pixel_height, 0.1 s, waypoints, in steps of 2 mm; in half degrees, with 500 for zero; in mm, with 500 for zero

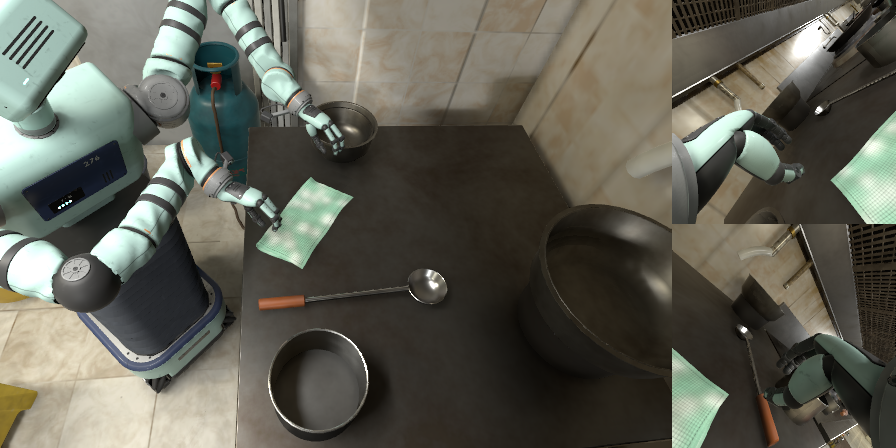R -90 674 485, 45 86 -24, 76 -51 -41, 30, tips 13 18 104, 18 60 105, 3 61 105. L 36 674 714, 41 86 -31, -68 52 52, 31, tips 13 -18 104, 18 -61 105, 3 -61 105. Camera 1613, 6 81 59, 100 -7 0

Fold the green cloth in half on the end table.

done
